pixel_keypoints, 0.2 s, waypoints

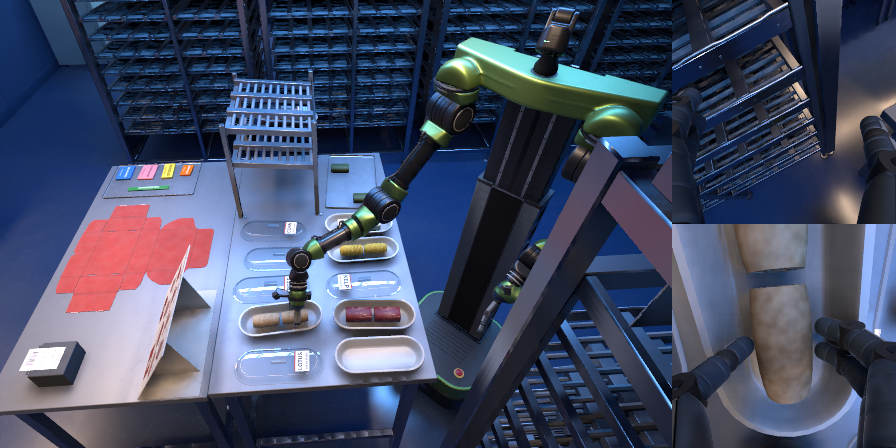R -146 327 1467, -14 72 68, -14 -70 71, 52, tips 0 -35 145, 12 34 147, -12 34 147. L 513 323 1231, -15 95 -26, -87 0 50, 126, tips 0 75 145, 12 -74 147, -12 -74 147. Base. Camera 1289, 0 -72 -69

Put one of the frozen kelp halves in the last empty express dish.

R461601494459647491458617497t500498500i500502500m500502500 B500500500
